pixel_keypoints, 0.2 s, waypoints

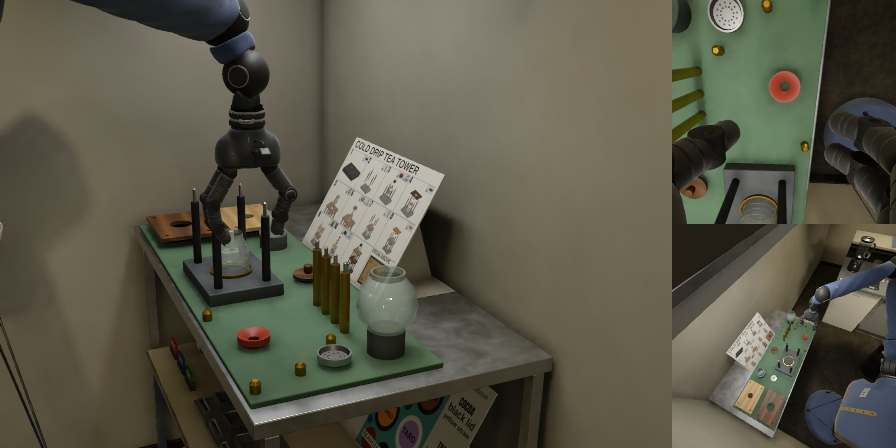R -150 5 1324, -1 95 32, -92 11 -38, 76, tips 0 -50 177, 15 48 178, -15 48 178. Base. Camera 643, 1 -95 -31

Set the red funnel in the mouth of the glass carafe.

R413445504442539504387550503t500501500i500500500m500500500 B500500500
